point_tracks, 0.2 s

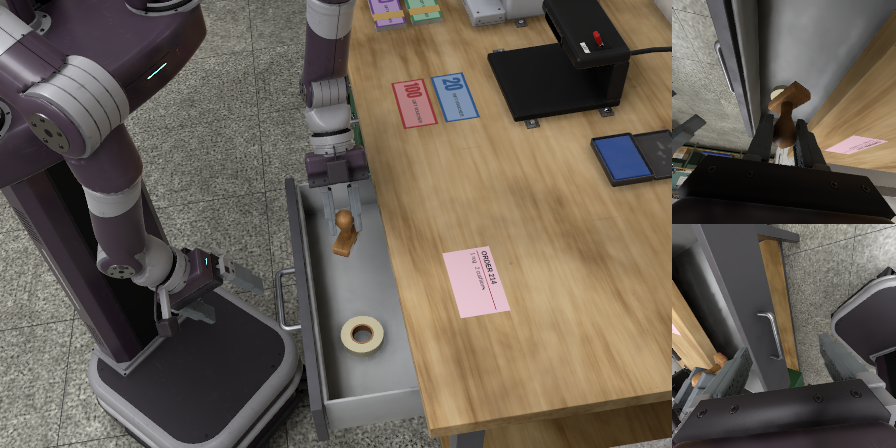R -167 121 1192, 58 38 72, -79 48 38, 94. L 15 1 1210, 15 95 26, 99 -16 2, 30. Camera 1771, -9 -65 -75
0: (175.9, 273.7, 1.105)
1: (257.5, 282.3, 1.170)
2: (204.9, 314.0, 1.214)
10: (333.0, 151.3, 1.178)
11: (359.3, 221.1, 1.210)
12: (328.9, 226.1, 1.209)

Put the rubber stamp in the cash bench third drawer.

0: (175.8, 273.7, 1.105)
1: (257.4, 282.3, 1.171)
2: (204.8, 314.0, 1.213)
10: (333.2, 154.7, 1.184)
11: (356.5, 224.7, 1.215)
12: (332.1, 228.6, 1.215)
